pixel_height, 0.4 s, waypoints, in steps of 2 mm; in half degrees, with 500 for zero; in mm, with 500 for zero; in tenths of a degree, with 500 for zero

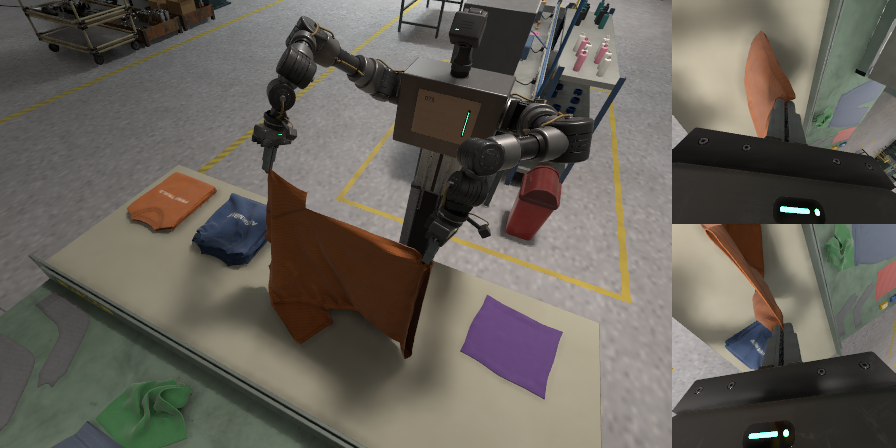R -192 629 843, -25 93 -26, -61 -36 -71, 3. L 252 719 578, -28 93 -24, -58 -36 -73, 2. Base. Camera 2016, 1 72 70, 100 -2 0

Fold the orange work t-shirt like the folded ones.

R267165693500500500502 L427257648500500500499
